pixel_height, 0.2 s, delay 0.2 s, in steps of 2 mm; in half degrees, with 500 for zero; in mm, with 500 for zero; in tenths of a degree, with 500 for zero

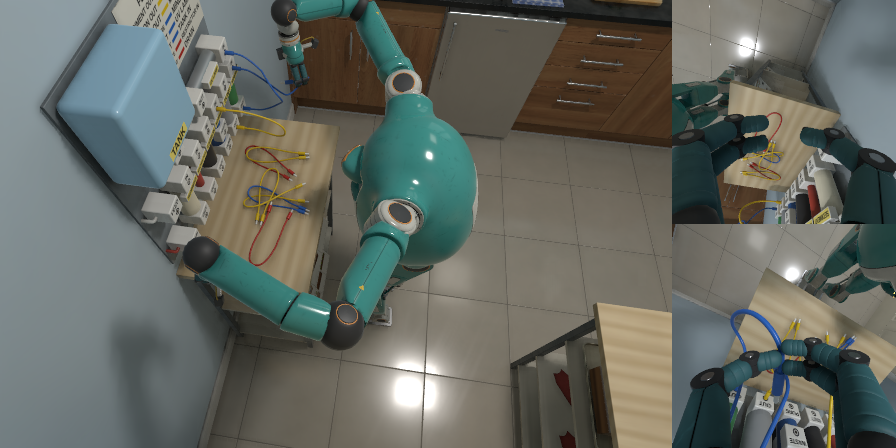R -119 975 1058, 11 99 -8, 38 -12 -92, 0, tips 0 -11 130, 12 5 132, -12 5 131. L -264 980 385, -2 99 17, -99 0 -10, 30, tips 0 25 129, 12 -23 130, -12 -23 131. Base. Camera 2109, 0 88 48, 100 0 0

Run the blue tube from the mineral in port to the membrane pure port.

R296090578508478512500t500507496i500494496m500494497 L228278565500500500501t500500501i500500500m500500500 B500500500
